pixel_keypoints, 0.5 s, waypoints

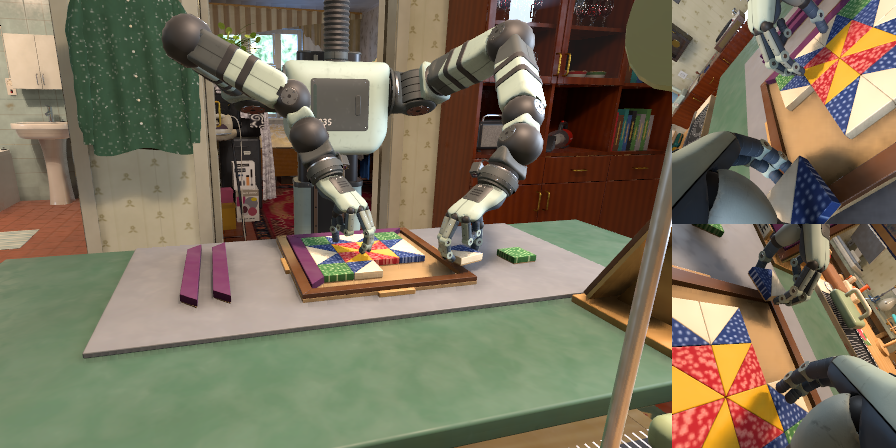R 25 31 770, -1 96 29, 68 22 -70, 59, tips 13 3 104, 20 75 105, 5 75 105, -8 34 56. L 210 47 732, -2 96 28, 87 -12 48, 45, tips 13 -9 104, 20 -67 105, 5 -67 105, -9 -36 46. Base. Camera 297, 1 -96 -28

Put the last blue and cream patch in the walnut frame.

R437427470415526444462532496t500500500i500500499m500500500r500500500 L597434503604536494579541512t501483498i499509499m500509498r500500500 B500500500
